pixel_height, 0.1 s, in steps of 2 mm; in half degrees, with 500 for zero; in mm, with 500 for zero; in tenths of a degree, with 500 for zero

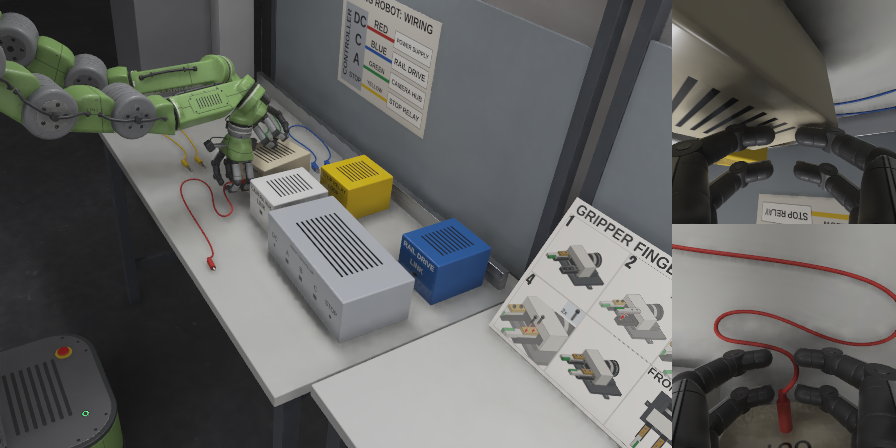R -212 888 1399, -16 98 -12, -61 0 79, 17, tips 18 -17 131, 18 16 131, -18 17 131, -18 -17 131. L -85 814 1541, 69 72 2, -2 0 100, 16, tips 18 16 128, 18 -15 128, -18 -17 131, -18 17 131. Base. Camera 1726, 4 57 82, 100 -7 0

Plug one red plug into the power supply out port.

R229184423500501499503t500498500i500503500m500503500r500498500 L280145445500500502503t500501502i500499502m500500500r500500500 B500500500
